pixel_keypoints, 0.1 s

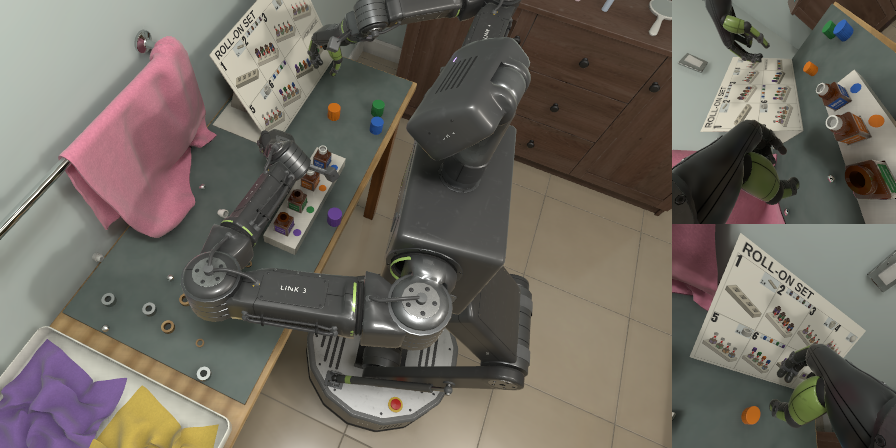R -27 -400 1206, -6 50 87, -77 -57 28, 33, tips 15 23 124, 23 71 125, 6 71 125, -10 41 66, -21 39 60. L -151 -145 1130, -43 34 84, -9 90 -42, 23, tips 15 -20 125, 15 -73 125, 7 -43 74, -10 -40 66, -21 -39 60. Base. Camera 1836, 6 -49 -87

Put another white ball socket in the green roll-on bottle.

R491205500498273499480256501t500500500i500500500m500500501r500500500l500499500 L446392500424433500428413497t500500500i500500500m500500500r500500500l501499499
